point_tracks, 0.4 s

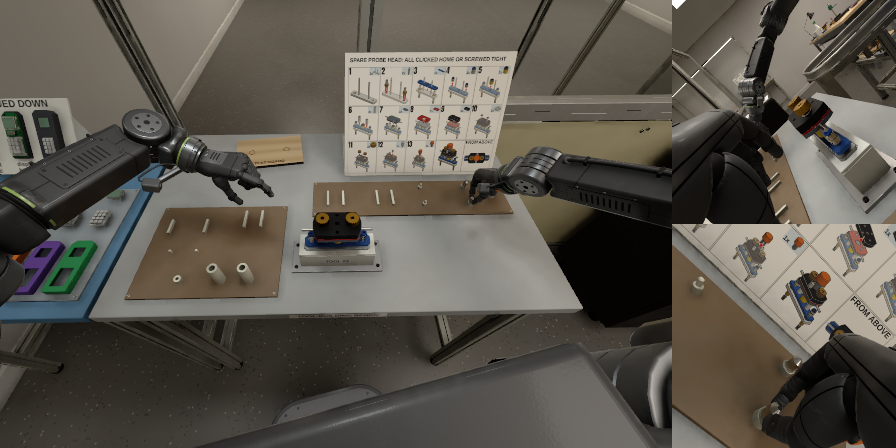R 350 -66 683, 1 60 80, -2 -80 60, 0, tips 13 30 104, 13 49 105, 5 37 54, -8 33 49, -18 33 44. L -165 -54 540, 43 58 69, -90 16 42, 46, tips 12 1 103, 13 -79 103, 5 -36 62, -8 -33 55, -18 -32 50. Base. Head -13 53. Camera 536, 0 -59 -80
0: (495.0, 160.0, 0.587)
1: (474.2, 200.1, 0.677)
2: (471.6, 194.2, 0.689)
3: (0.013, 0.030, 0.104)
4: (0.013, 0.049, 0.105)
5: (0.005, 0.037, 0.054)
6: (-0.008, 0.033, 0.049)
7: (-0.018, 0.033, 0.044)
10: (208.0, 150.3, 0.457)
11: (240.7, 199.5, 0.554)
12: (265.9, 193.0, 0.526)
13: (0.012, 0.001, 0.103)
14: (0.013, -0.079, 0.103)
15: (0.005, -0.036, 0.062)
16: (-0.008, -0.033, 0.055)
17: (-0.018, -0.032, 0.050)
base: (0.000, 0.000, 0.000)
head: (-0.228, 0.931)

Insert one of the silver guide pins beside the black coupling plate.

0: (497.7, 155.3, 0.577)
1: (476.2, 196.6, 0.667)
2: (473.5, 190.7, 0.679)
3: (0.016, 0.051, 0.095)
4: (0.017, 0.029, 0.096)
6: (-0.008, 0.034, 0.048)
7: (-0.016, 0.032, 0.045)
10: (208.0, 150.3, 0.457)
11: (240.7, 199.5, 0.554)
12: (265.8, 193.0, 0.526)
13: (0.012, 0.001, 0.102)
16: (-0.008, -0.033, 0.054)
head: (-0.227, 0.930)
